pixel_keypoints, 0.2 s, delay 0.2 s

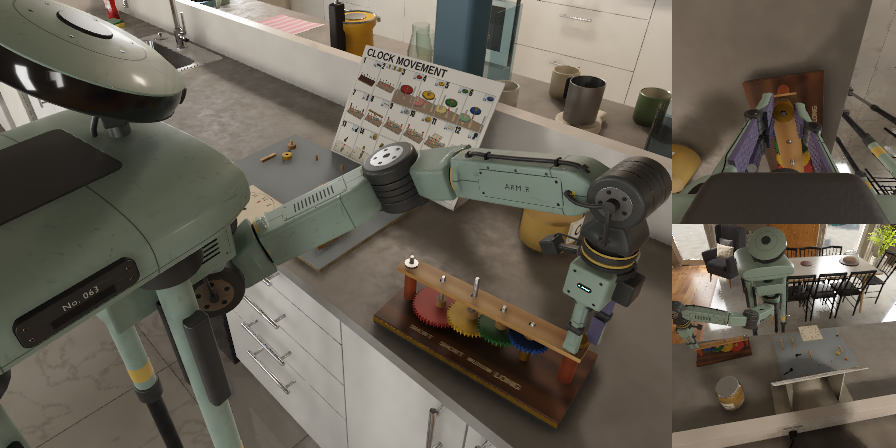R 352 159 749, 5 80 60, -76 42 -49, 25. Base. Camera 719, -5 -80 -60

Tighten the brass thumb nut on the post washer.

R762570502747660488735663515 B500500500
